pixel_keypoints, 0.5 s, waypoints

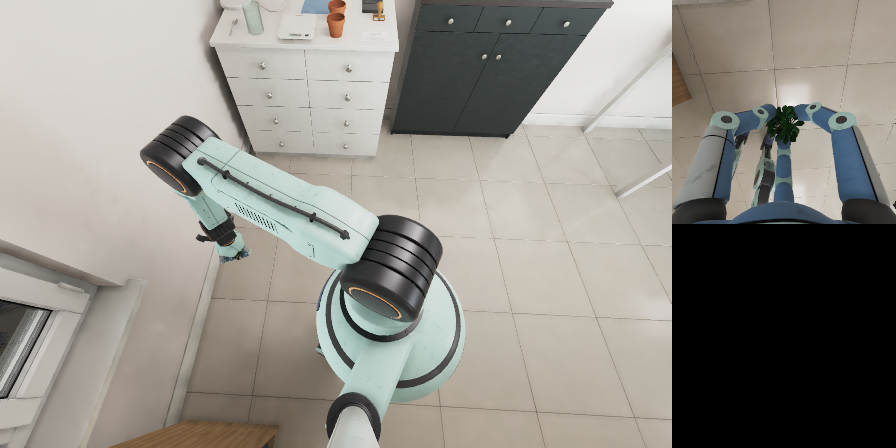R -368 108 996, -13 42 90, 58 -70 41, 27, tips 0 -19 147, 16 10 146, -22 13 146. Base. Head -60 62. Camera 1555, 0 -47 -88

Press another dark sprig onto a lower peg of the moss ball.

R363508381371539392380529387t499510495i497499499m512488493 B500500500 E501500
